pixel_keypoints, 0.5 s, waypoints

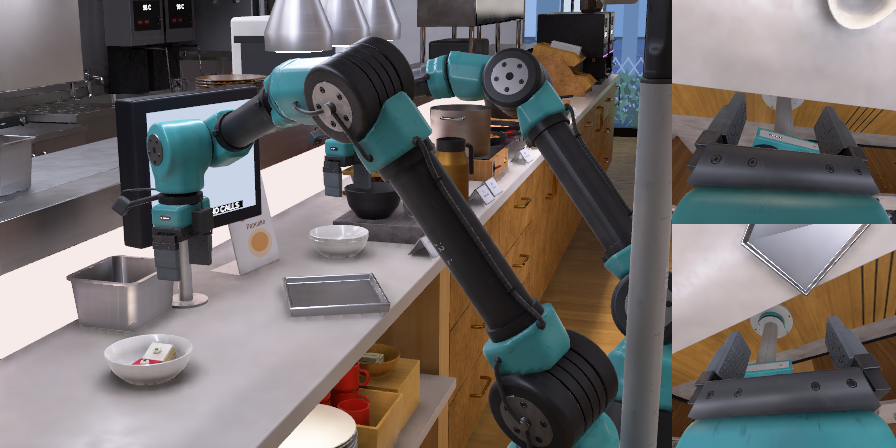R 26 -79 2012, 1 97 23, 58 -19 79, 94. L -240 65 1523, 3 97 23, 38 -22 90, 85. Camera 666, -2 -97 -23

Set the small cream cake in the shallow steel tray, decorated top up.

R539318537525406537553395536 L337461532348555531337580531
